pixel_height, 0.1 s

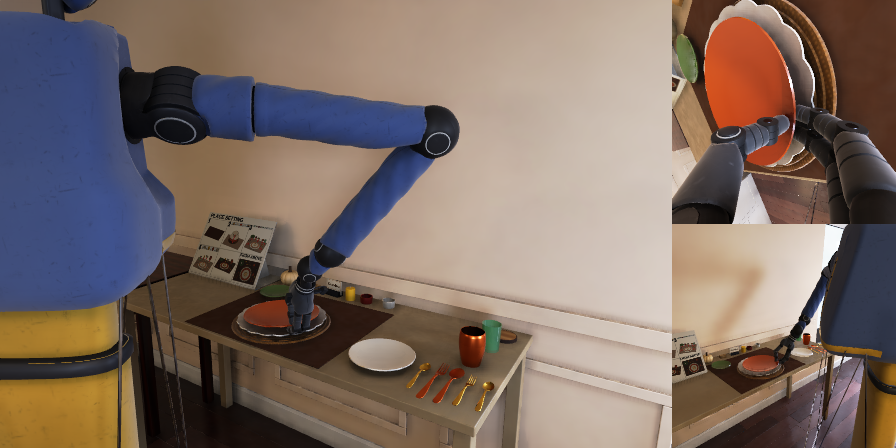R -140 622 1420, -25 83 50, 35 56 -75, 1, tips 0 -4 174, 15 19 179, -15 20 179. Base. Camera 676, 0 21 98, 100 0 0

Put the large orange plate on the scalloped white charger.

R292320055500500500505t500496500i500502499m500502499 B500500500
